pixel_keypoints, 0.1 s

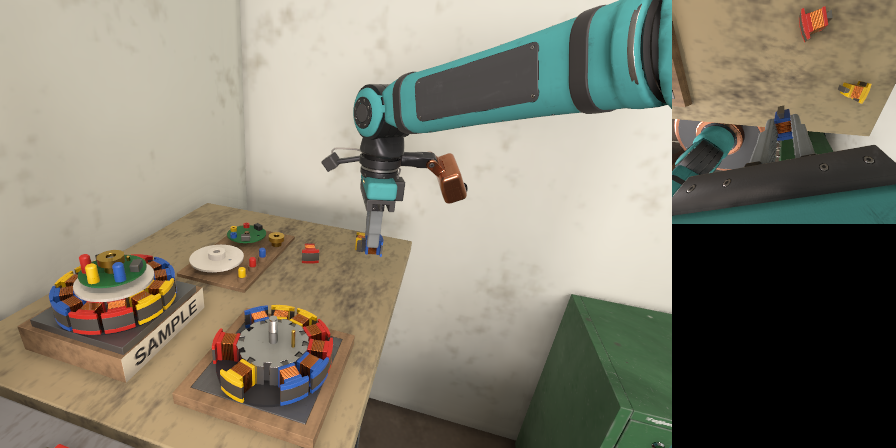R 66 24 716, -6 91 42, -4 -42 91, 20. Base. Camera 408, 6 -91 -42

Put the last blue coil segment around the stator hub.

R533425471529525487525517461 B500500500
